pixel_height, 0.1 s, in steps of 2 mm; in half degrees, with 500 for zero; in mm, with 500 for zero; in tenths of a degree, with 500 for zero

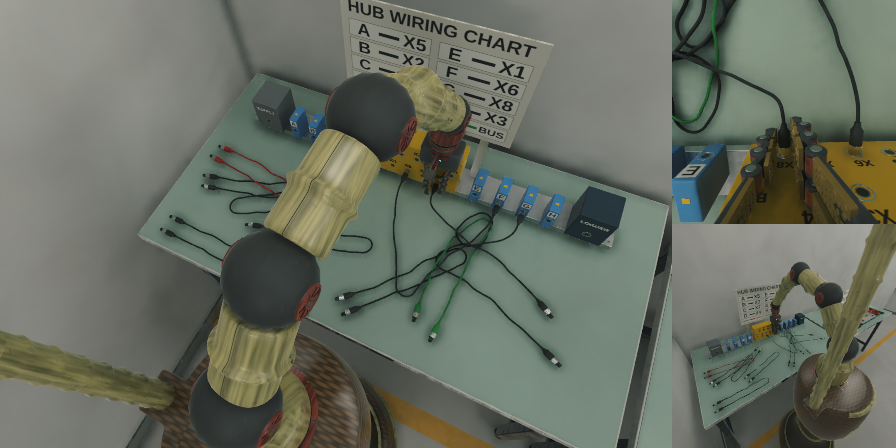R 166 1003 606, 0 100 0, -90 0 43, 17. Base. Camera 1923, -8 89 45, 100 9 0

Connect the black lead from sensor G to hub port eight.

R434185460500500500511 B500500500
